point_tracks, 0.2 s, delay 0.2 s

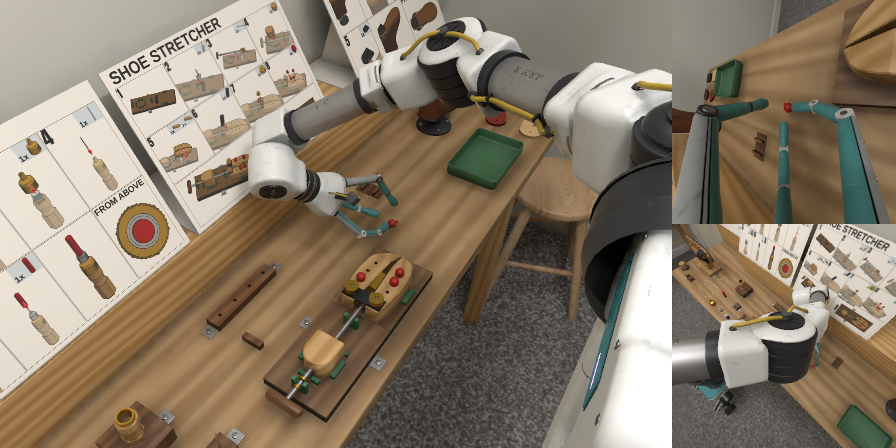R 94 -17 1167, 70 23 68, -58 74 34, 36, tips 0 -34 199, 18 10 200, -17 10 199. Base. Camera 835, 0 -72 -69
0: (340.7, 198.9, 1.085)
1: (389.8, 204.0, 1.157)
2: (373.0, 224.7, 1.176)
3: (0.000, -0.034, 0.199)
4: (0.018, 0.010, 0.200)
5: (-0.017, 0.010, 0.199)
base: (0.000, 0.000, 0.000)

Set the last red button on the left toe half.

0: (348.5, 204.3, 1.089)
1: (395.4, 207.2, 1.165)
2: (379.1, 228.4, 1.183)
3: (0.000, -0.033, 0.199)
5: (-0.018, 0.010, 0.200)
